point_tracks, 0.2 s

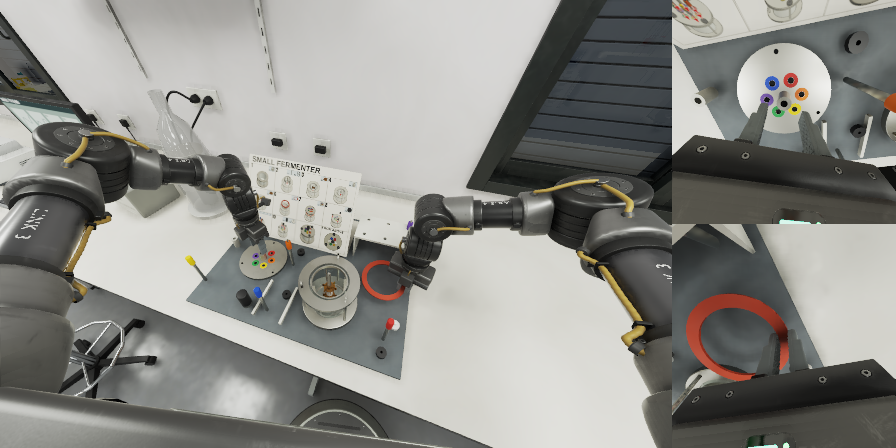R 203 191 675, 0 70 72, 84 39 -38, 13. L -261 74 753, 0 70 72, 76 47 -45, 44. Base. Camera 683, 0 -70 -72
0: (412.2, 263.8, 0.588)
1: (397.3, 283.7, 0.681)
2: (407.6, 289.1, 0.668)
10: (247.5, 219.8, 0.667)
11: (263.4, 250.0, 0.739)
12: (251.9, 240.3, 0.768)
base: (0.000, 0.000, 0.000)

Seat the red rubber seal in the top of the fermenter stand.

0: (413.6, 259.9, 0.578)
1: (400.2, 281.7, 0.668)
2: (406.7, 285.0, 0.660)
10: (247.6, 219.8, 0.667)
11: (263.4, 250.0, 0.739)
12: (251.9, 240.2, 0.768)
